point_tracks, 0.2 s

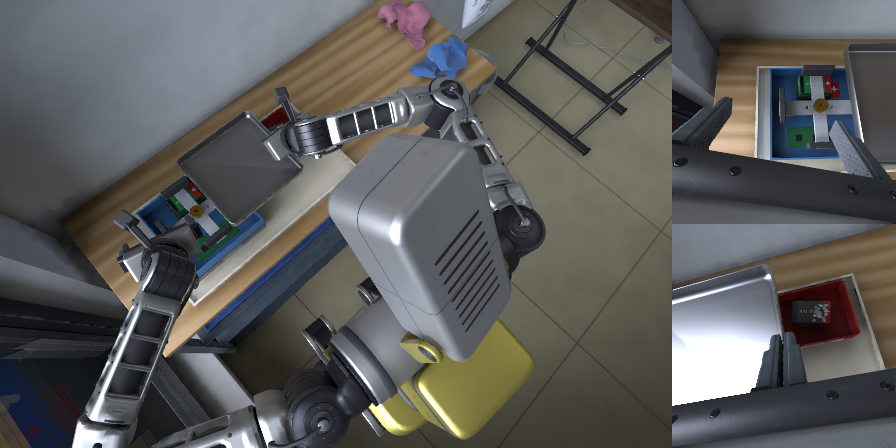R -144 -204 876, -48 -19 86, 72 -64 27, 3. L -341 22 718, -47 -25 84, 83 -45 33, 110. Base. Camera 1746, 6 -33 -94
0: (293.2, 135.4, 0.774)
1: (269.7, 138.6, 0.873)
2: (277.2, 133.1, 0.879)
10: (163.0, 254.9, 0.617)
11: (190.2, 219.5, 0.739)
12: (123.4, 250.6, 0.697)
base: (0.000, 0.000, 0.000)

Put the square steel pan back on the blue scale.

0: (269.7, 151.9, 0.757)
1: (248.3, 153.2, 0.856)
2: (255.1, 148.2, 0.862)
10: (163.5, 259.0, 0.613)
11: (186.3, 216.8, 0.729)
12: (125.4, 257.2, 0.696)
